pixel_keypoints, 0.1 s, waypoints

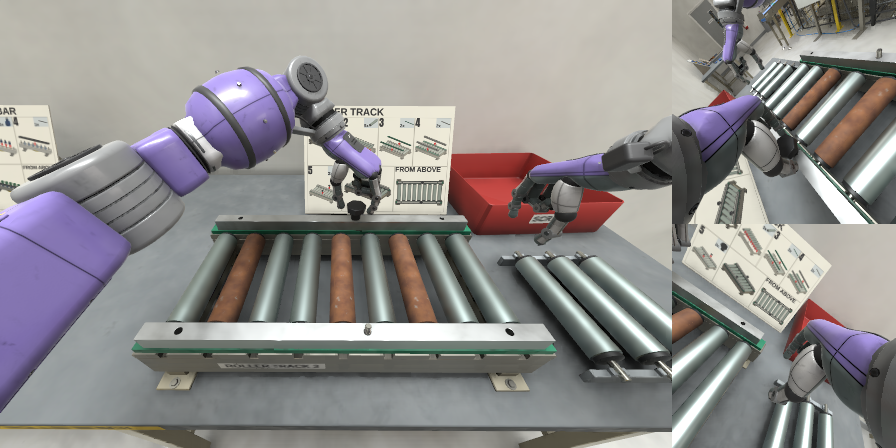R 324 -1 380, 0 78 63, -1 -63 78, 35, tips 15 12 124, 14 81 125, 6 44 74, -10 40 66. L 40 -37 447, 1 77 63, -95 -20 25, 28, tips 15 -17 124, 15 -77 126, 6 -43 74, -10 -40 66. Base. Head 0 39. Camera 1200, 0 -78 -63

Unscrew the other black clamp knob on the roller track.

R735395499t500500500i500501500m500500500r500501500 L522382500508468497528473502t500498500i500502500m500500500r500500500 B500500500 E500499
